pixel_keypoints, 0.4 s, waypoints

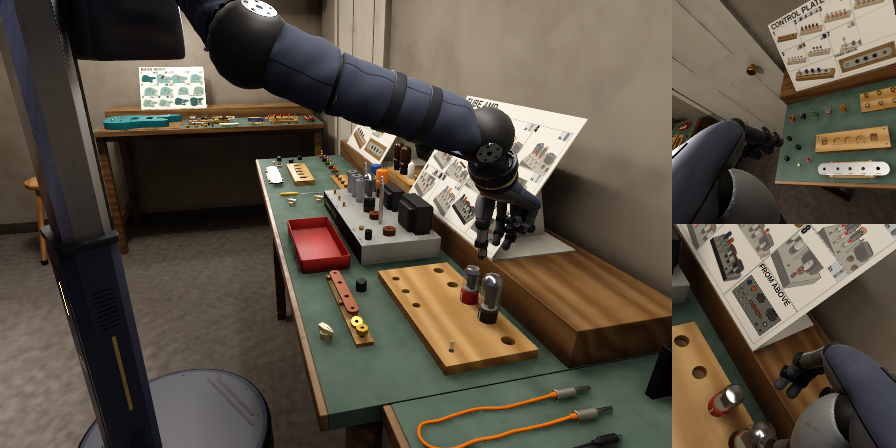R 258 35 697, -1 92 38, 74 -25 62, 45, tips 15 17 124, 24 77 126, 6 77 126, -10 40 66, -21 39 60. L -354 -557 1333, 0 92 38, -72 27 -64, 96, tips 15 12 123, 21 -106 124, 4 -106 125, -13 -107 122, -28 -104 102. Base. Camera 450, 0 -92 -38

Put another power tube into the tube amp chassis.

R671447490650561491668544489t500500501i500499500m501499500r500500500l500500500 L384172500 B500500500
